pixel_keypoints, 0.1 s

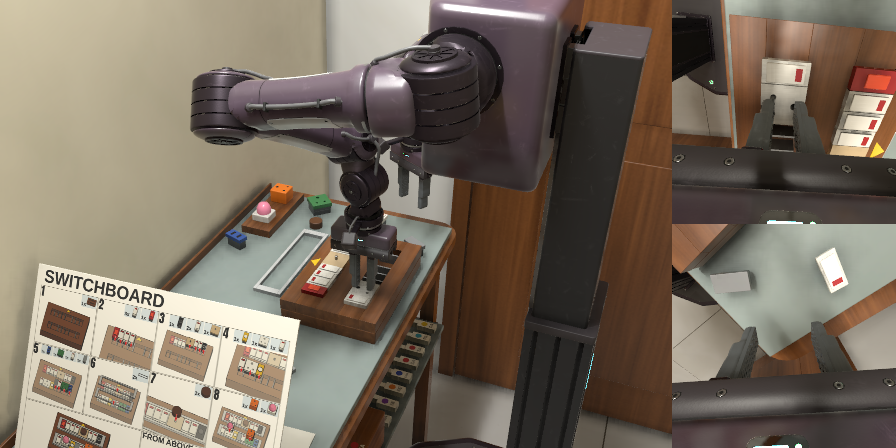R 166 -59 1628, 1 85 53, -57 -43 70, 53. L 51 106 1407, 1 85 53, -92 -20 34, 18. Base. Camera 935, -1 -85 -53

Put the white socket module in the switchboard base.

R578383500 L527505501517583501536590501
